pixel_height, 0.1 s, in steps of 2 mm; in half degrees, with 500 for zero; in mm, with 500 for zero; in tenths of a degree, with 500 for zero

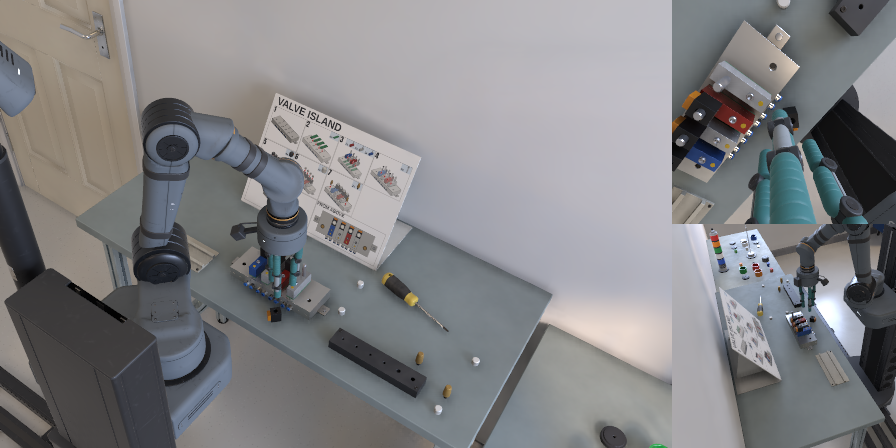R -37 1118 964, 0 100 1, 74 1 -67, 38. Base. Camera 2087, 5 69 72, 100 -7 0

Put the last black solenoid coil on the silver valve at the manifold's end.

R280291477499512501500 B500500500
